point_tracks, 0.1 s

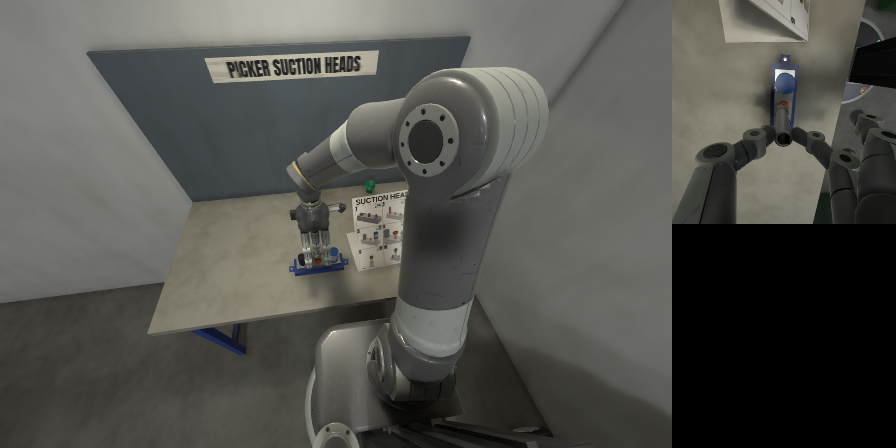R -69 54 769, 1 64 77, 15 76 -64, 18, tips 0 -23 175, 30 94 176, 0 19 178, -30 94 176. Base. Head -7 52. Camera 820, 0 -62 -78
0: (311.9, 215.4, 0.677)
1: (314.3, 234.4, 0.781)
2: (315.4, 243.3, 0.757)
3: (0.000, -0.023, 0.175)
4: (0.030, 0.094, 0.176)
5: (0.000, 0.019, 0.178)
6: (-0.030, 0.094, 0.176)
base: (0.000, 0.000, 0.000)
head: (-0.121, 0.899)

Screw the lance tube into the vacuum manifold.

0: (312.0, 216.2, 0.679)
1: (314.6, 236.7, 0.778)
2: (315.3, 242.3, 0.763)
3: (0.000, -0.014, 0.172)
5: (0.000, 0.004, 0.172)
